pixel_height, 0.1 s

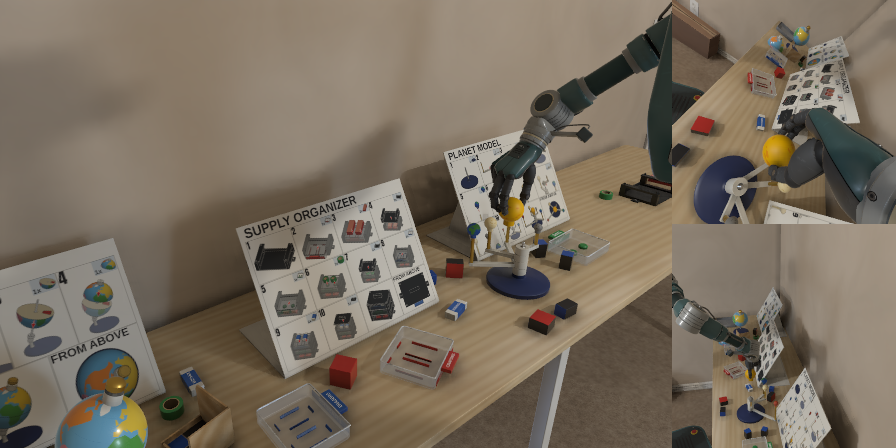R 385 485 1080, 0 100 0, -86 0 -51, 45, tips 16 16 124, 24 77 125, 7 77 125, -10 43 56, -22 42 51. Base. Camera 709, -1 44 90, 100 2 0

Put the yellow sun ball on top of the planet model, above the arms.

R521207209500483500485t501521495i499489498m500490497r500500501l500500500 B500500500
